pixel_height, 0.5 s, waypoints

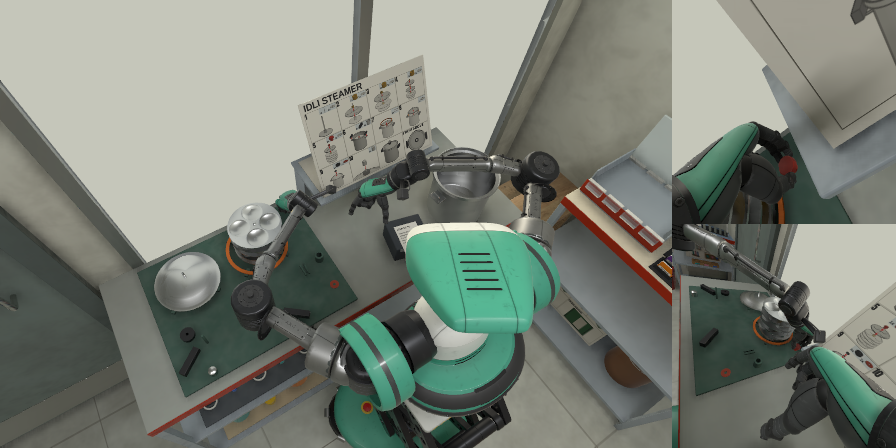R 92 1038 692, -7 97 -25, -96 0 28, 60, tips 16 -4 125, 15 98 126, 6 43 74, -10 40 66, -22 39 60. L -133 1172 790, 0 100 0, 51 0 -86, 20, tips 16 -30 123, 25 -65 125, 6 -65 125, -10 -41 58, -21 -40 53. Base. Camera 1252, 0 84 54, 100 0 0

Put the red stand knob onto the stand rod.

R367215214500500500499t500500500m500500500r500500500l500500500 L285196196501462501486t502478492i497512496m501511495r499499499l500499498 B500500500
